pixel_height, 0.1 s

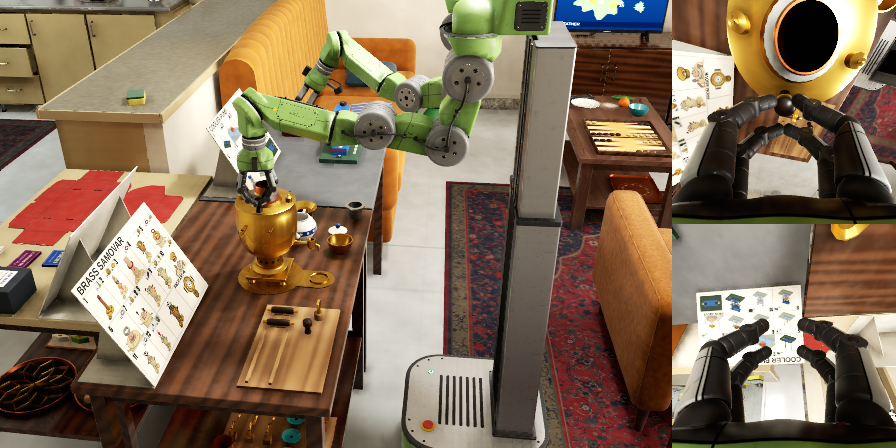R -132 782 2200, -51 85 10, -20 0 -98, 30, tips 18 -23 147, 18 23 146, -18 23 147, -18 -23 146. L -219 819 1599, -1 100 -1, 100 1 9, 15, tips 20 15 146, 18 -15 146, -18 -6 143, -18 6 143. Base. Camera 1111, -1 49 87, 100 2 0

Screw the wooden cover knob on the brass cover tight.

R300106329500500500501t500500500i500500500m500500500r500500500 L254199291499555500485t499491496i500511496m500504499r500496499 B500500500
